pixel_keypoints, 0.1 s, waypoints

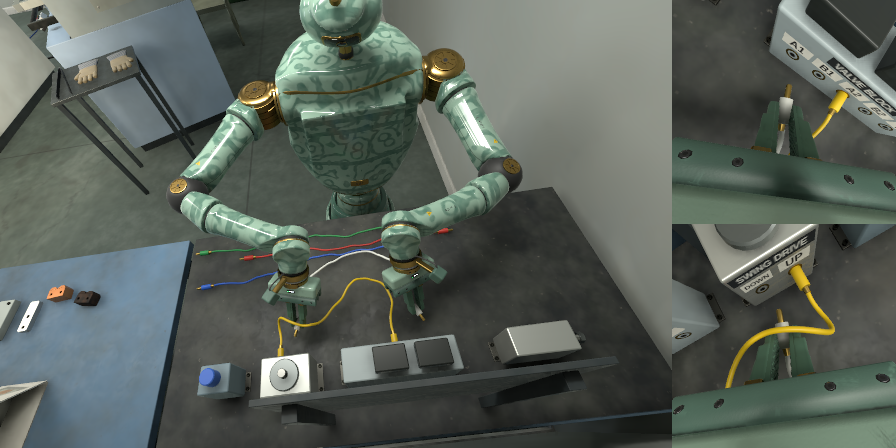R -92 235 739, 2 91 42, -97 -9 22, 13. L 189 195 724, 27 86 43, -89 39 -24, 13. Base. Camera 809, -12 -55 -83

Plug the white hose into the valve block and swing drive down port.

R454588497465649499457649493 L552568501553632502561629496 B499500500
